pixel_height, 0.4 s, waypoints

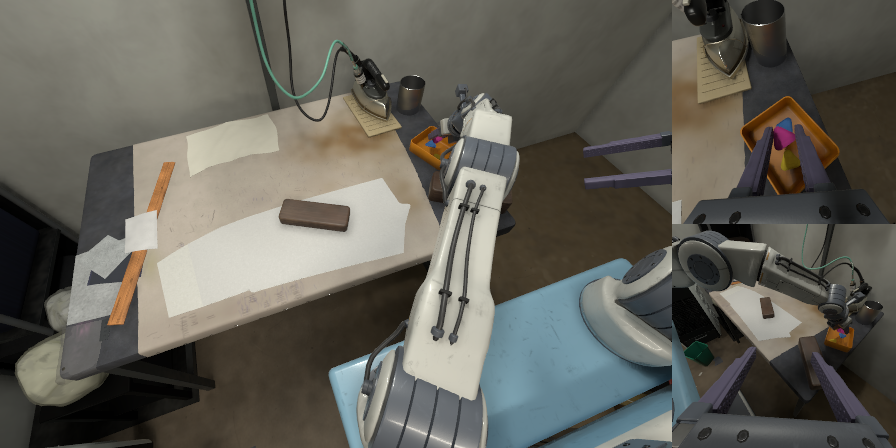R 439 405 370, -77 55 32, 43 9 90, 80. L 288 630 714, -8 79 61, 99 0 13, 30. Camera 697, -3 84 54, 100 3 0

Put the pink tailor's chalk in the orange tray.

R592166291 L433146019500500500515
